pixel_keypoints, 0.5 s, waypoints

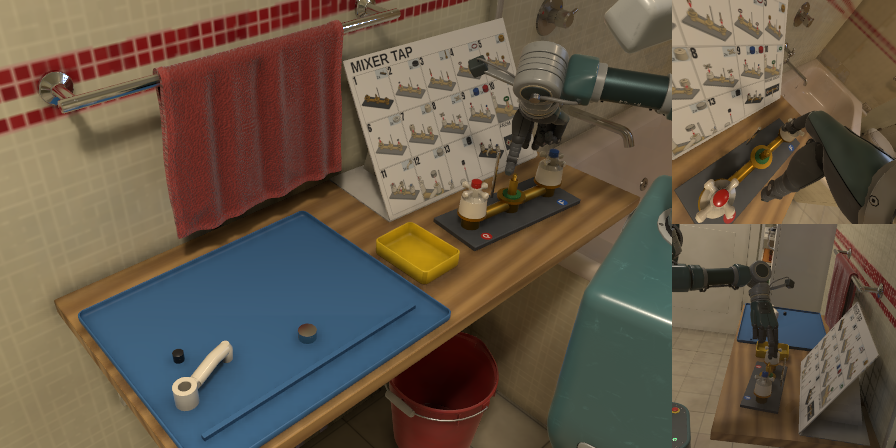R 326 -122 1161, -8 79 61, 53 -48 70, 94, tips 15 -9 124, 23 98 127, 6 103 125, -10 40 66, -21 39 59. Base. Camera 698, 1 -82 -57

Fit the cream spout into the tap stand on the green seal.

R674312457654432457665388459t500506501i500501499m500494500r500500500l500500500
